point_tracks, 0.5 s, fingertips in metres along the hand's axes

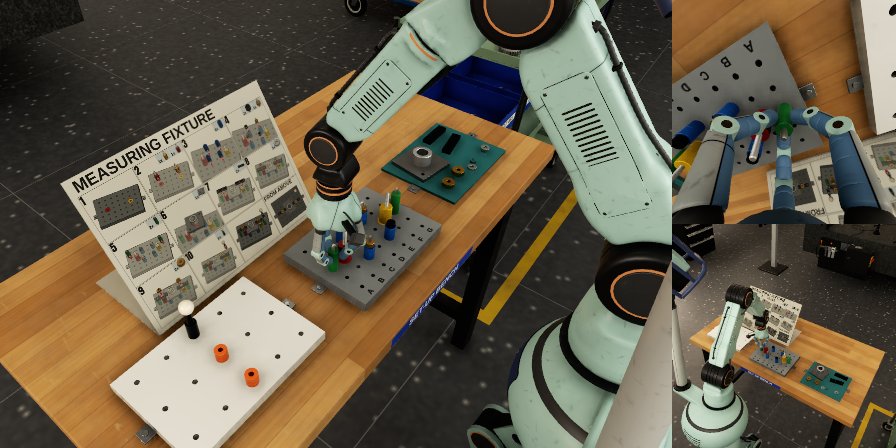R -5 53 983, -1 73 68, -100 -7 6, 18, tips 0 -17 145, 15 8 146, -15 8 147. Base. Camera 1619, 1 -73 -69
0: (332.9, 202.8, 0.901)
1: (342.6, 252.5, 0.982)
2: (322.4, 251.0, 0.984)
3 thumb: (0.000, -0.017, 0.145)
4 index: (0.015, 0.008, 0.146)
5 middle: (-0.015, 0.008, 0.147)
base: (0.000, 0.000, 0.000)

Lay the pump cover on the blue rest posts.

0: (344.6, 169.6, 0.893)
1: (363.4, 223.1, 0.973)
2: (322.9, 220.4, 0.977)
3 thumb: (0.000, -0.035, 0.146)
4 index: (0.031, 0.018, 0.147)
5 middle: (-0.030, 0.018, 0.146)
